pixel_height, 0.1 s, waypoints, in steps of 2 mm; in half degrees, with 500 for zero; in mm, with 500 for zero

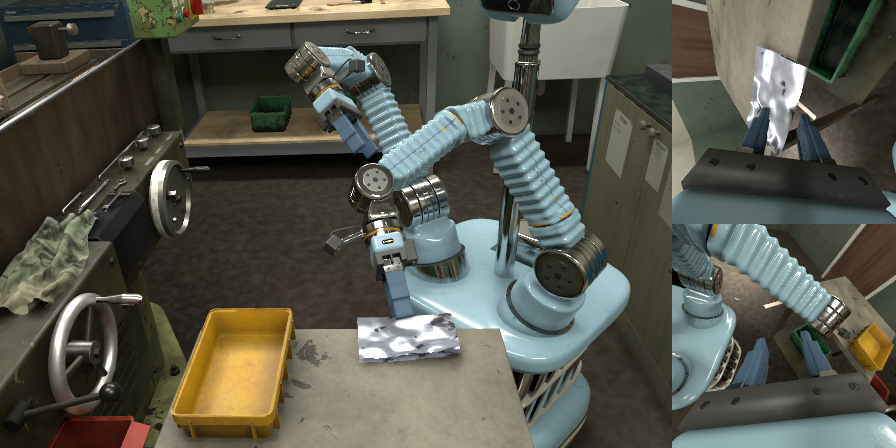R 29 423 1023, 47 55 -69, -46 -51 -73, 46. L 73 581 709, 17 61 -77, 0 78 62, 40. Camera 1372, -3 50 87, 100 5 0

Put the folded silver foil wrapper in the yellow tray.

R363147474500501499500 L401315395500500500500
